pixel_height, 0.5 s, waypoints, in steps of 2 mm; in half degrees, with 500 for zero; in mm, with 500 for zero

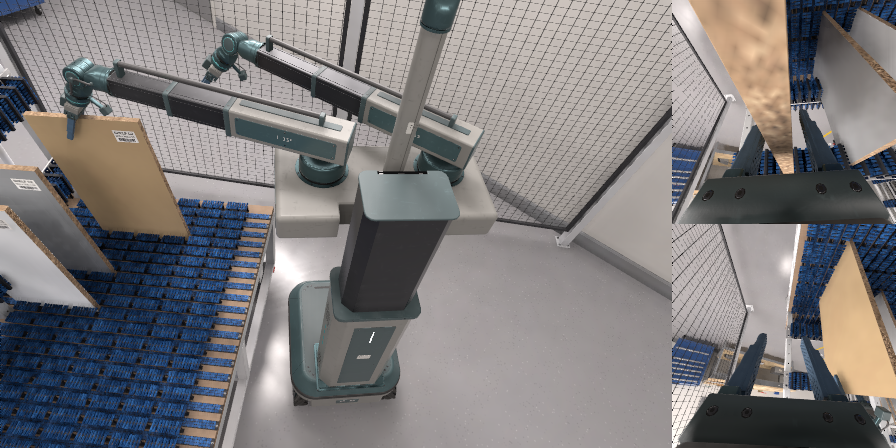R -373 946 1280, -58 81 6, -11 0 -99, 50. L -716 972 1056, -40 91 4, -10 0 -99, 44. Camera 2076, 8 79 61, 99 -10 0

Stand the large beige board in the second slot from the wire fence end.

R199088565 L052126552500500499500
